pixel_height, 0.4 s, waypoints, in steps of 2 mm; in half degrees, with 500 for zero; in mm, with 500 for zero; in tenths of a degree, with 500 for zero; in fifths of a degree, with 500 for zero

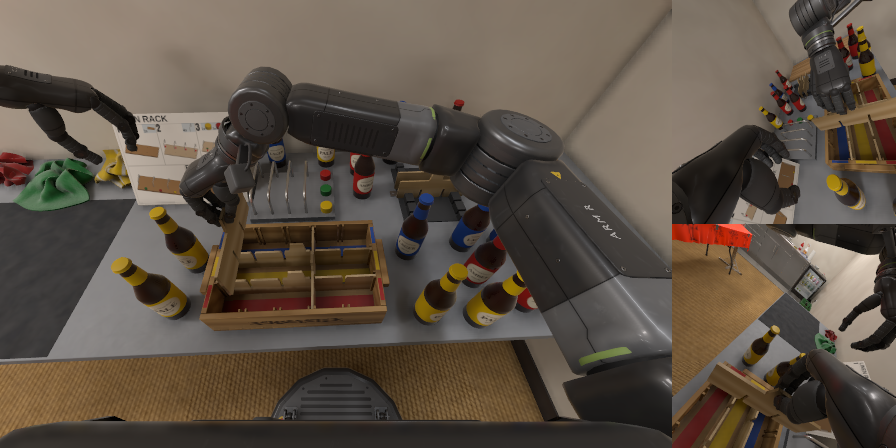R -196 357 288, -3 100 0, -100 -3 -5, 0, tips 15 39 124, 21 54 125, 4 55 125, -12 49 122, -28 51 109. L -376 274 368, 7 100 5, -82 9 -57, 40, tips 15 -19 125, 21 -74 125, 4 -74 126, -13 -75 122, -28 -76 110. Base. Head 0 52. Camera 1418, 0 79 61, 100 0 0

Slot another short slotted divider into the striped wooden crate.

R233237498500500500499t501512496i499491497m501495497r500500500l500501500 L110148572500500500501t500500500m500500500r500500500l500501500 B500500500 E499500
